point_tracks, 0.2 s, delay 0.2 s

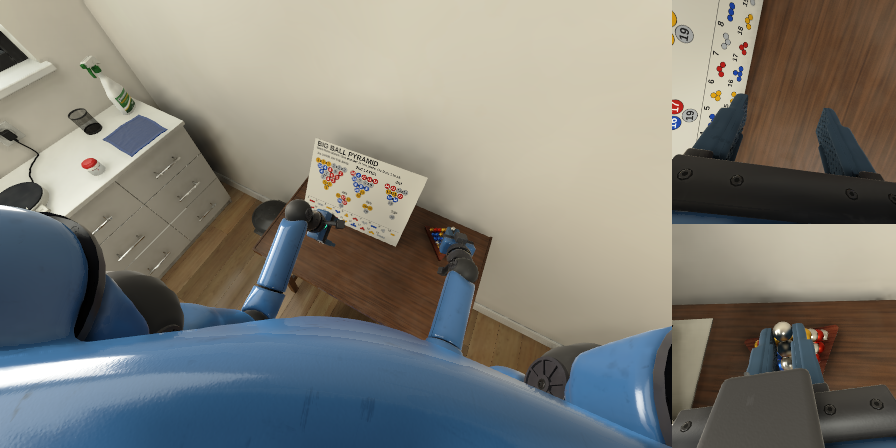R 419 31 881, 27 -46 85, 95 27 -15, 18. L -5 33 872, 44 29 85, -36 92 -13, 68. Base. Head 9 62. Camera 903, 0 -47 -88
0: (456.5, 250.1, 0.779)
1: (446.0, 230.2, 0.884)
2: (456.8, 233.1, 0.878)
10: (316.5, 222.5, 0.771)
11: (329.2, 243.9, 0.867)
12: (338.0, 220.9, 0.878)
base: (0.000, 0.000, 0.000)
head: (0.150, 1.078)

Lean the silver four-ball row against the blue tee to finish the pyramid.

0: (455.2, 251.2, 0.790)
1: (447.5, 231.9, 0.893)
2: (453.1, 233.4, 0.890)
10: (316.5, 222.5, 0.770)
11: (329.1, 243.9, 0.867)
12: (338.0, 220.9, 0.878)
